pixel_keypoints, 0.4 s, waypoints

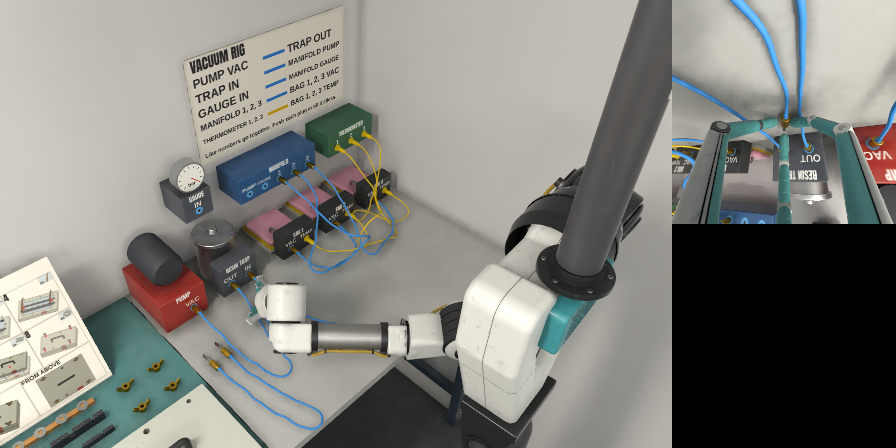R -184 194 1449, -29 13 95, -93 -25 -25, 21, tips 0 -18 200, 14 9 199, -15 9 200. Base. Camera 1101, 0 -77 -64

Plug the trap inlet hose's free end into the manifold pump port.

R441614505442617505423610504t500500500i503500500m501500500 B500500500
